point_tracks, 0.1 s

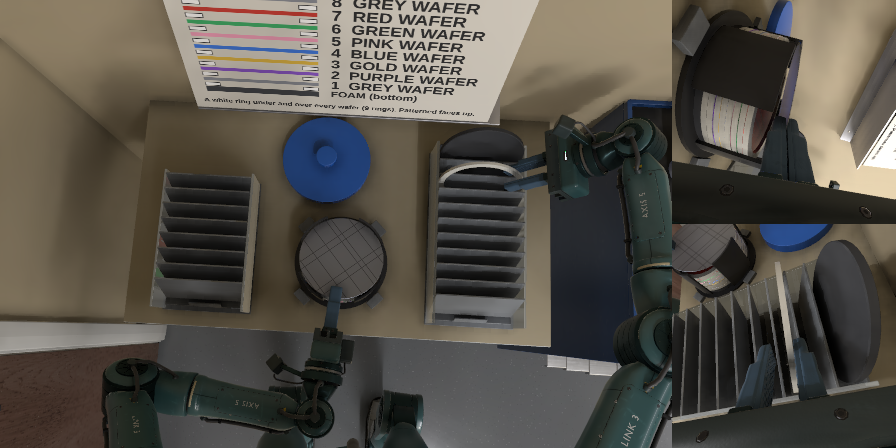R 305 -80 1019, -70 20 68, 6 -94 34, 20. L -1 122 1026, 16 -92 35, 2 -35 -93, 0. Base. Camera 1957, 0 -17 -98
0: (580.0, 157.9, 0.937)
1: (512.0, 187.5, 1.013)
2: (511.1, 166.5, 1.026)
10: (323.3, 362.4, 0.983)
11: (334.7, 291.7, 1.016)
12: (334.5, 294.5, 1.035)
base: (0.000, 0.000, 0.000)

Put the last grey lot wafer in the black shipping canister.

0: (579.8, 157.9, 0.937)
1: (511.7, 182.3, 1.016)
2: (511.2, 171.7, 1.023)
10: (323.3, 362.4, 0.983)
11: (334.9, 289.9, 1.005)
12: (334.4, 296.2, 1.047)
